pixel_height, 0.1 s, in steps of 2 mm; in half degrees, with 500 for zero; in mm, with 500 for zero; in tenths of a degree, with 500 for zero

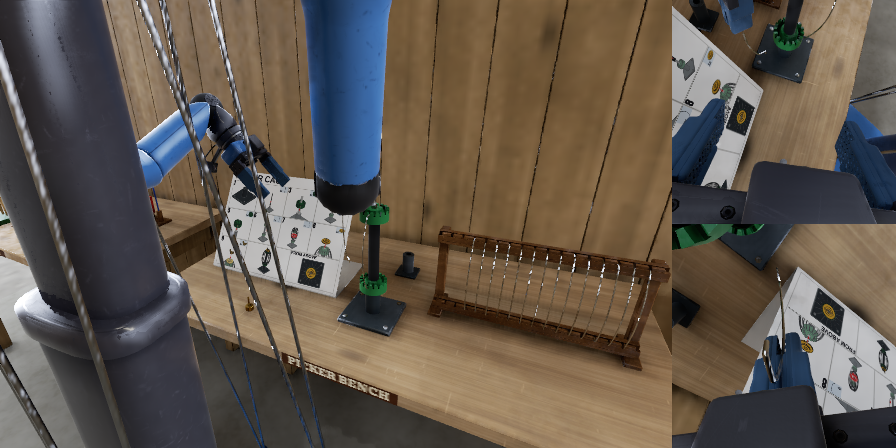R 6 321 835, -1 100 0, -93 -1 -37, 5. L -151 252 813, 64 74 -21, -31 0 -95, 94. Base. Camera 1309, -1 40 92, 100 3 0

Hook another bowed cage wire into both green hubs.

R353206494500517499495 L272185528
